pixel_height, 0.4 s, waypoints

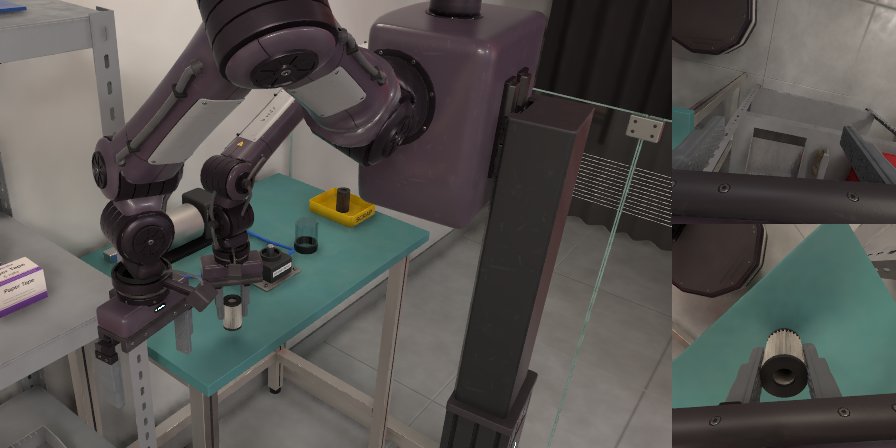R -157 762 1035, 0 100 0, -95 0 -30, 35. L -203 574 646, 0 100 0, -50 0 -87, 110. Base. Camera 831, 3 47 88, 100 -6 0

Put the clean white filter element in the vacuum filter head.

R235276132501500499490 L151368257500500500500 B500500500
